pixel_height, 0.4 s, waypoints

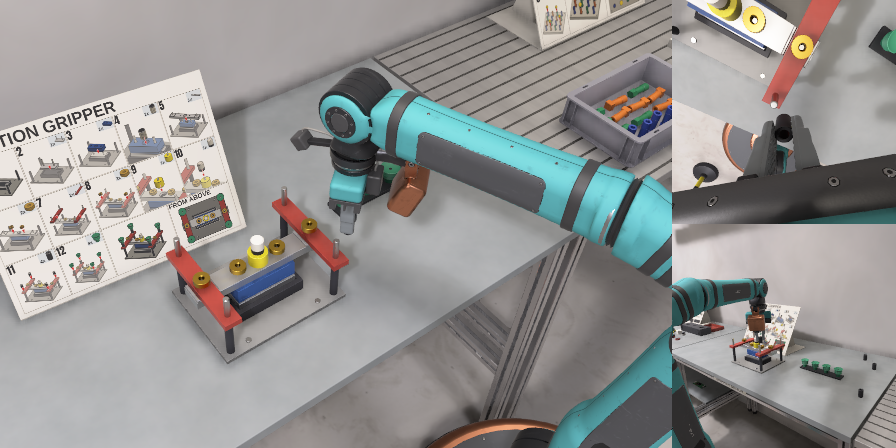R 57 850 839, 0 100 1, 20 -1 98, 18. Base. Camera 1031, 3 72 70, 100 -4 0

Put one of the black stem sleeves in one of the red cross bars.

R336222177500500501496 B500500500
